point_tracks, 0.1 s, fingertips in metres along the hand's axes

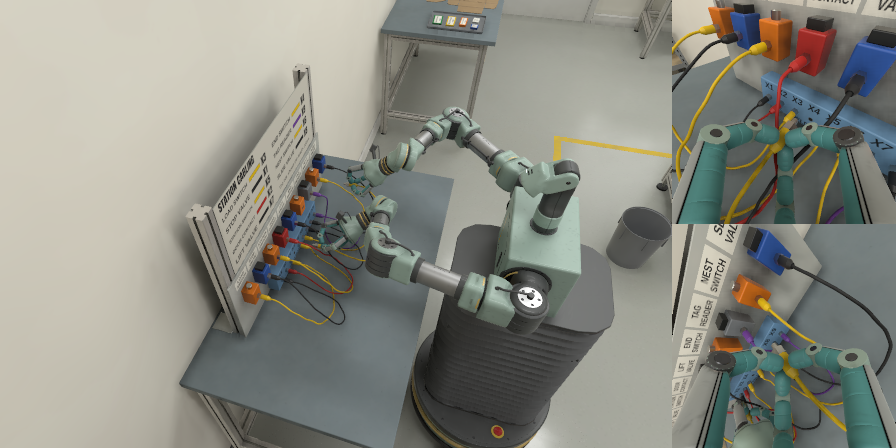R 55 -139 1597, -69 31 66, 67 62 41, 10, tips 0 -9 132, 14 6 132, -14 6 133. L -49 72 1512, -85 50 14, -49 -86 13, 10, tips 0 10 132, 14 -6 133, -13 -6 133. Base. Camera 1299, -3 -66 -75
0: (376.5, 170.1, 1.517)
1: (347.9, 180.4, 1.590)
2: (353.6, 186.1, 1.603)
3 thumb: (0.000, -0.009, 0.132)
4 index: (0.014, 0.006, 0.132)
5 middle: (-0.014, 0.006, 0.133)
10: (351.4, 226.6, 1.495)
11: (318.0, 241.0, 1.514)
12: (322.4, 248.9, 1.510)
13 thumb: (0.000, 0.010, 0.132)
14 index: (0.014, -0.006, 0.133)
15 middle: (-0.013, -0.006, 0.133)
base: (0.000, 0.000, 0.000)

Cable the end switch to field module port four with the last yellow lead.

0: (369.5, 165.6, 1.523)
1: (342.3, 177.0, 1.597)
2: (346.1, 180.8, 1.606)
4 index: (0.001, 0.004, 0.124)
5 middle: (-0.001, 0.003, 0.124)
10: (341.8, 231.7, 1.531)
11: (309.9, 246.6, 1.549)
12: (312.7, 251.8, 1.547)
13 thumb: (0.000, 0.005, 0.128)
14 index: (0.003, -0.001, 0.126)
15 middle: (-0.002, -0.001, 0.125)
